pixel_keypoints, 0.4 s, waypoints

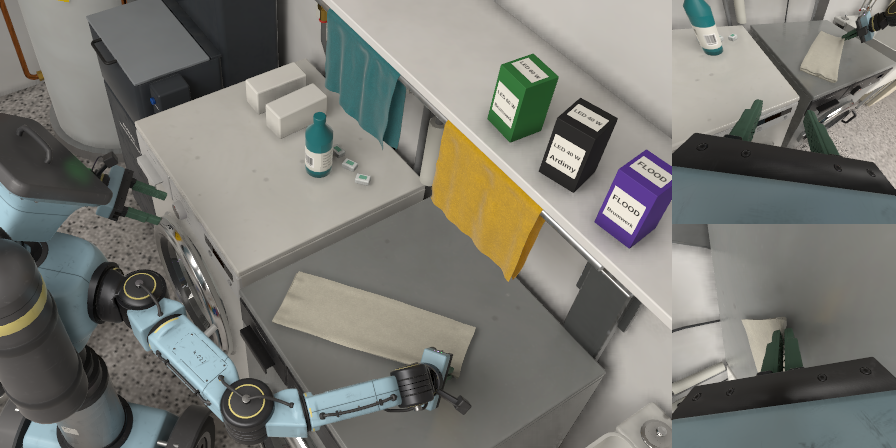R 230 309 1568, 44 6 90, -26 96 6, 4. L -395 -37 1671, 88 32 35, -6 81 -59, 58. Camera 1422, 3 -64 -77

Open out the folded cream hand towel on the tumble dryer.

R590730498611705498606733498 L269446500319495500326453500
